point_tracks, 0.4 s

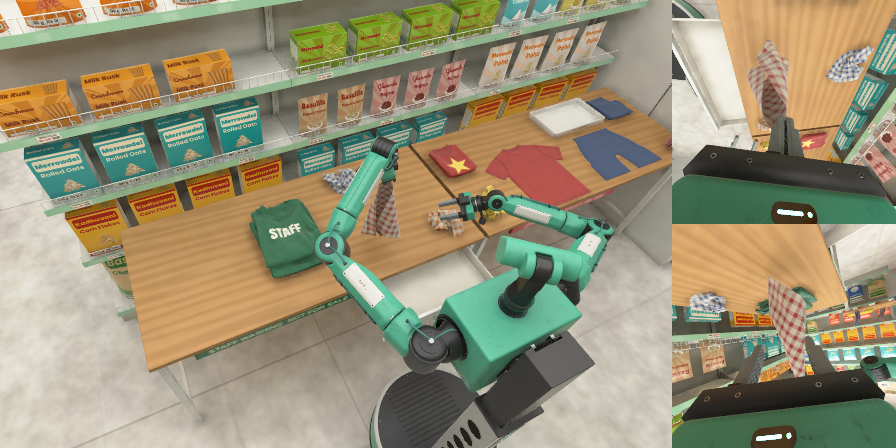R 427 -52 1729, -92 19 33, -7 77 -64, 60. L 182 -161 1593, 12 40 91, -26 -87 42, 2. Base. Camera 2359, 4 -63 -77
0: (471.8, 204.1, 1.689)
1: (440.2, 202.8, 1.755)
2: (441.9, 217.7, 1.704)
10: (383.6, 162.5, 1.484)
11: (383.2, 177.0, 1.598)
12: (385.1, 182.0, 1.589)
base: (0.000, 0.000, 0.000)

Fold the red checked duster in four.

10: (383.6, 162.5, 1.484)
11: (383.2, 176.8, 1.598)
12: (385.1, 182.1, 1.588)
